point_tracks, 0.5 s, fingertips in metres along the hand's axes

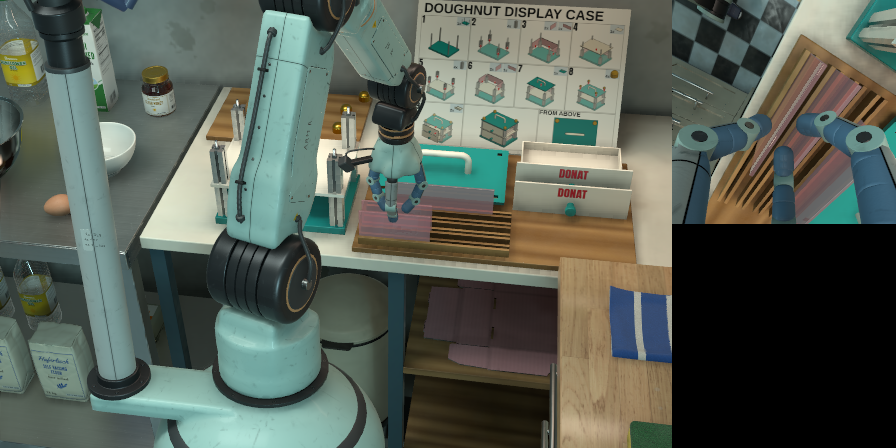R 104 -29 1650, 3 79 61, 19 -61 77, 25, tips 0 -20 147, 18 10 147, -18 10 147. Base. Camera 1088, -3 -79 -61
0: (394.9, 149.6, 1.577)
1: (392.1, 214.4, 1.633)
2: (395.8, 199.2, 1.668)
3 thumb: (0.000, -0.020, 0.147)
4 index: (0.018, 0.010, 0.147)
5 middle: (-0.018, 0.010, 0.147)
base: (0.000, 0.000, 0.000)

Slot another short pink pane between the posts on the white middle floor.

0: (394.7, 159.4, 1.588)
1: (392.1, 223.3, 1.645)
2: (395.7, 208.0, 1.679)
3 thumb: (0.000, -0.021, 0.146)
5 middle: (-0.017, 0.010, 0.147)
